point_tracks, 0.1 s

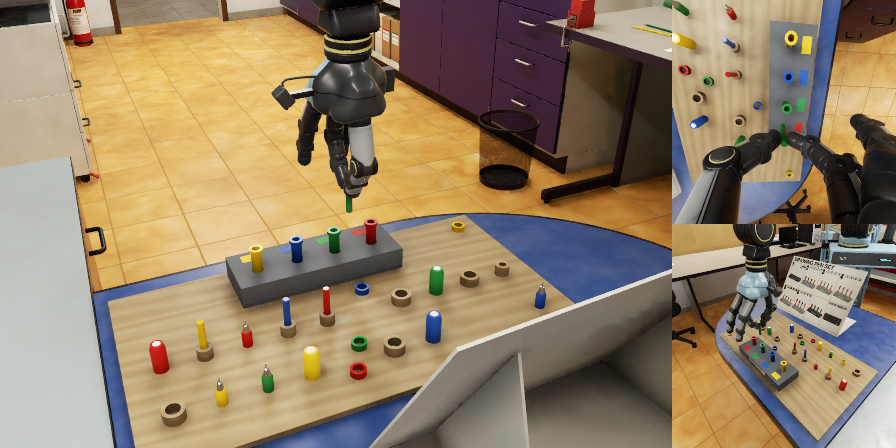R 17 -65 929, 1 84 55, -38 -50 78, 4, tips 0 -15 176, 30 95 176, 0 12 178, -30 95 176. Camera 566, -3 -87 -49
0: (346.8, 96.3, 0.863)
1: (350.3, 180.6, 0.919)
2: (343.5, 172.9, 0.938)
3: (0.000, -0.015, 0.176)
4: (0.030, 0.095, 0.176)
5: (0.000, 0.012, 0.178)
6: (-0.030, 0.095, 0.176)

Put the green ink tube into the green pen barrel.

0: (331.8, 101.8, 0.868)
1: (335.2, 184.7, 0.926)
2: (329.8, 178.2, 0.941)
3: (0.000, -0.008, 0.173)
4: (0.030, 0.094, 0.176)
5: (0.000, 0.002, 0.173)
